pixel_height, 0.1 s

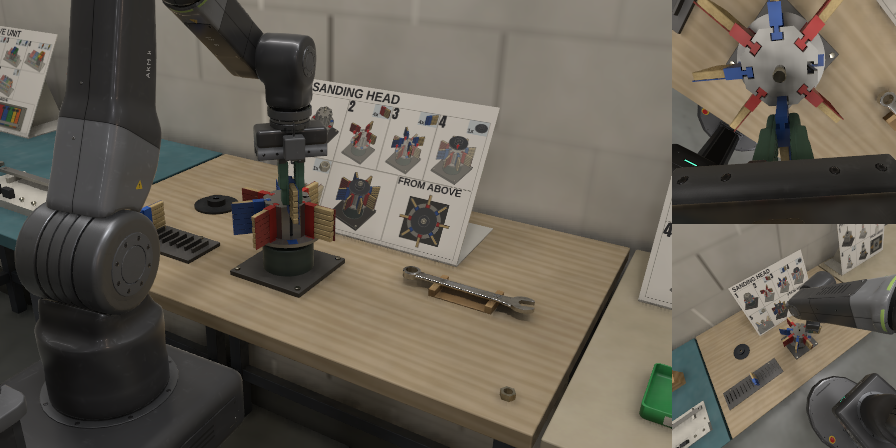R -70 438 1051, 0 100 0, 97 0 23, 11. Base. Camera 603, 0 42 91, 100 -1 0

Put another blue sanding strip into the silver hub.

R290198160500500500489 B500500500
